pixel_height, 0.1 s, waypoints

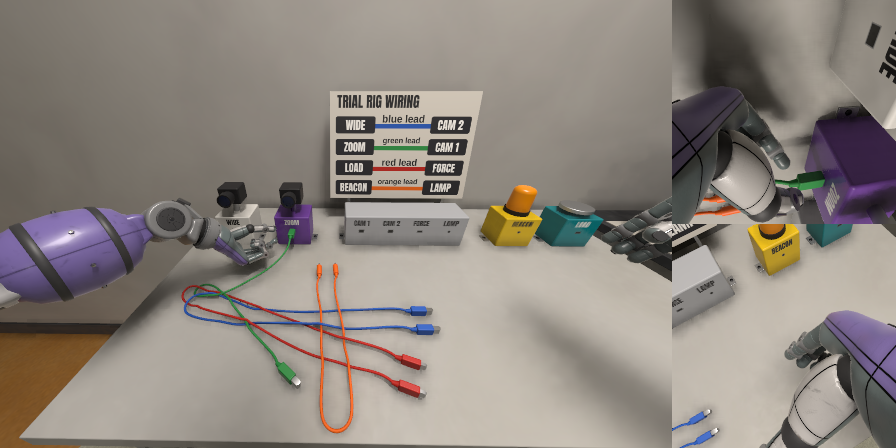R 347 148 213, -66 75 5, 62 50 60, 96, tips 15 -12 123, 21 106 124, 4 106 125, -13 107 122. L -163 322 467, 79 5 61, 3 -100 5, 11, tips 14 -29 124, 15 -66 125, 7 -44 71, -10 -41 64. Base. Camera 390, 0 52 85, 100 0 0

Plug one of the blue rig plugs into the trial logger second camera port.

R634236242501500500500i500500500r500500500 L268233083500500500501t500500500i500501500m500500500r500501501 B500500500
